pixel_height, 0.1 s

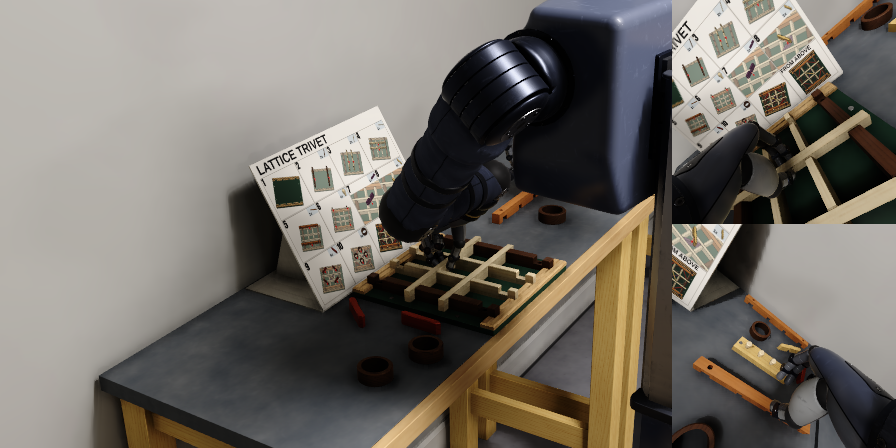R 380 763 2087, 0 100 0, -81 0 59, 30, tips 15 24 124, 24 69 125, 6 69 125, -10 40 66, -21 39 60. L 161 828 1719, -1 100 0, 81 1 -59, 8, tips 15 -35 124, 24 -57 126, 6 -57 126, -10 -43 56, -22 -42 51. Base. Camera 866, -2 39 92, 100 6 0

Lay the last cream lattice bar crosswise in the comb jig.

R524160103500500500499t500500500i500500500m500500500r500501499l500500499 L444262035500500500492t500491497i499506498m500506497r500501500l500500500
